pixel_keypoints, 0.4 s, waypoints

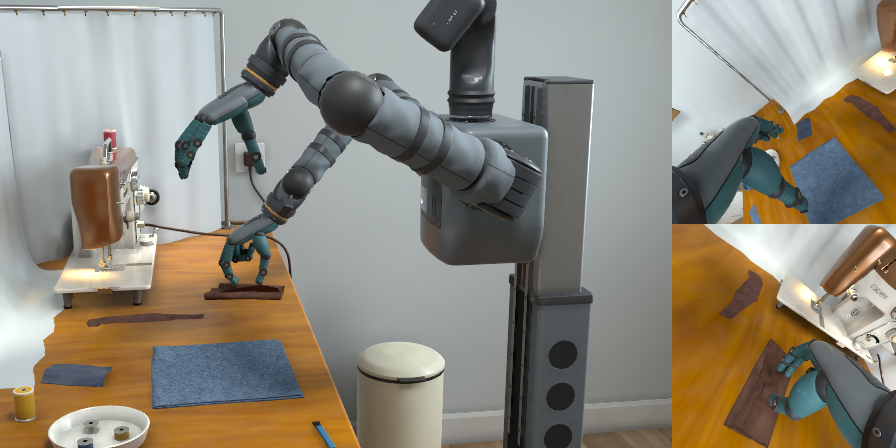R -182 110 1803, -1 98 22, -100 -1 2, 35, tips 15 22 124, 24 71 125, 6 72 125, -10 40 66, -21 39 59. L -176 -87 1372, 0 97 22, 99 -4 16, 96, tips 15 12 123, 21 -106 124, 4 -106 125, -13 -107 122, -28 -104 102. Camera 545, 0 -97 -22

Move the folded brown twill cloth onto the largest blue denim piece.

R408508492422595492398595492t500500500i500500500m500500500r500500499l500500500 L384299500424414500349417500
